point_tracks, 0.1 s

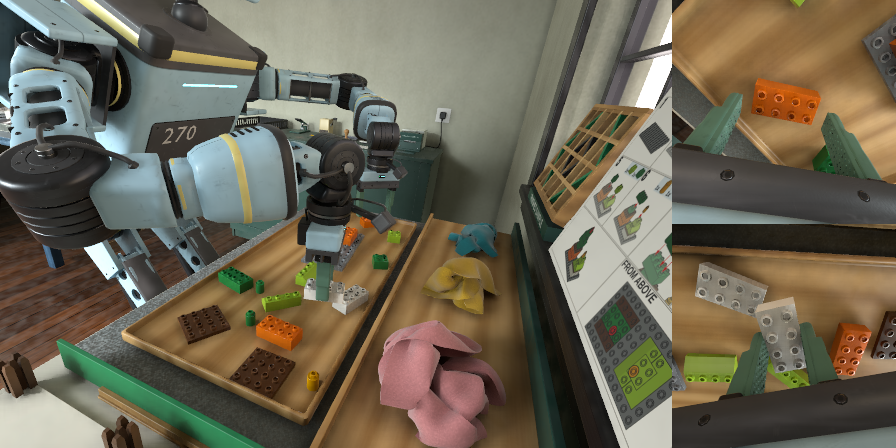R -19 102 546, -7 92 39, -13 38 -92, 31. L 106 -36 936, -7 92 39, -94 6 -32, 77. Base. Camera 373, 7 -92 -39
0: (328.1, 217.6, 0.500)
1: (326.0, 277.0, 0.569)
2: (321.1, 293.9, 0.523)
10: (377.7, 168.4, 0.890)
11: (356.8, 211.1, 0.921)
12: (387.9, 209.3, 0.952)
base: (0.000, 0.000, 0.000)

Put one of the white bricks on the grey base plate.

0: (330.7, 212.7, 0.521)
1: (326.3, 271.7, 0.586)
2: (326.2, 284.7, 0.549)
10: (377.7, 168.5, 0.890)
11: (356.8, 211.2, 0.921)
12: (387.9, 209.4, 0.952)
